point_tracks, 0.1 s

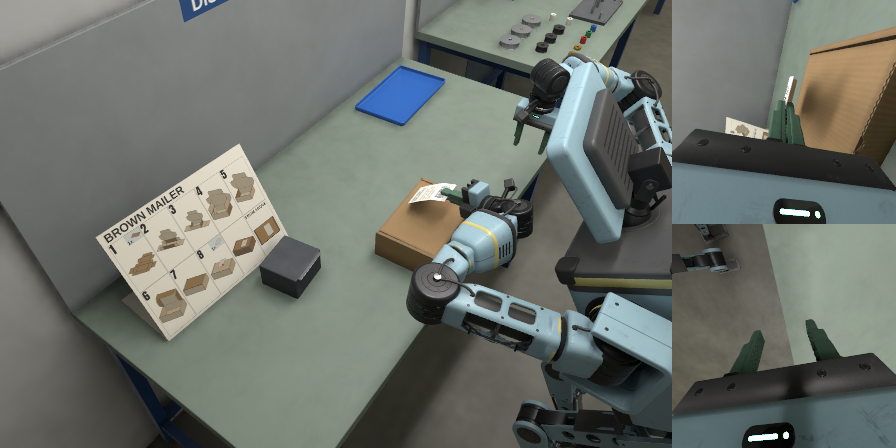R 529 -216 1466, 1 69 72, -82 -41 41, 59. L 283 -77 1370, -62 -31 72, 26 78 57, 0. Base. Camera 1102, -2 -70 -72
0: (539.8, 106.6, 1.379)
1: (542.4, 149.0, 1.449)
2: (514.5, 139.0, 1.482)
10: (484.5, 206.6, 1.284)
11: (446.4, 196.2, 1.375)
12: (445.3, 189.8, 1.364)
base: (0.000, 0.000, 0.000)

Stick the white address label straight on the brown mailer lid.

0: (539.7, 106.6, 1.380)
1: (542.4, 149.0, 1.450)
2: (514.5, 139.0, 1.482)
10: (484.7, 206.6, 1.283)
11: (446.7, 196.2, 1.375)
12: (445.5, 189.7, 1.364)
